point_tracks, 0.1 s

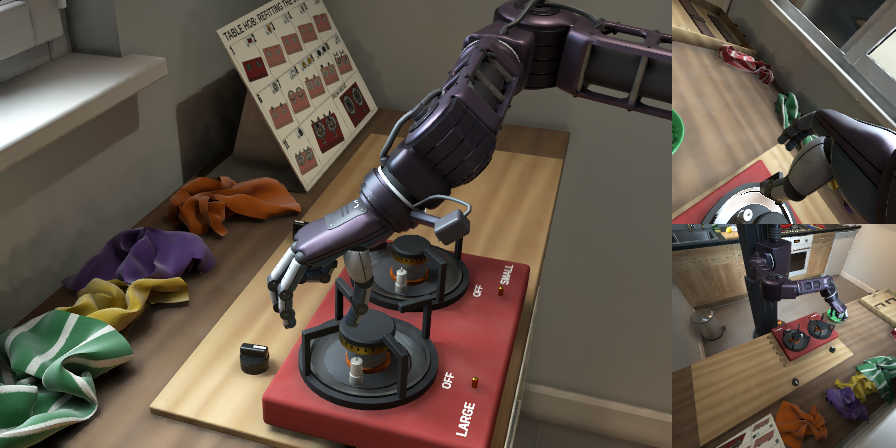R -14 86 719, -12 90 42, -99 -6 -13, 47, tips 13 10 105, 20 69 105, 5 69 106, -8 34 55, -18 33 50. Base. Camera 586, 0 -87 -49
0: (334.8, 198.2, 0.669)
1: (354.7, 315.3, 0.724)
2: (285.1, 311.9, 0.715)
3: (0.013, 0.010, 0.105)
4: (0.020, 0.069, 0.105)
5: (0.005, 0.069, 0.106)
6: (-0.008, 0.034, 0.055)
7: (-0.018, 0.033, 0.050)
base: (0.000, 0.000, 0.000)

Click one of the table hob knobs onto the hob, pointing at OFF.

0: (317.3, 192.8, 0.681)
1: (340.7, 309.7, 0.733)
2: (271.8, 300.6, 0.735)
4: (0.020, 0.070, 0.105)
5: (0.005, 0.069, 0.105)
7: (-0.018, 0.033, 0.049)
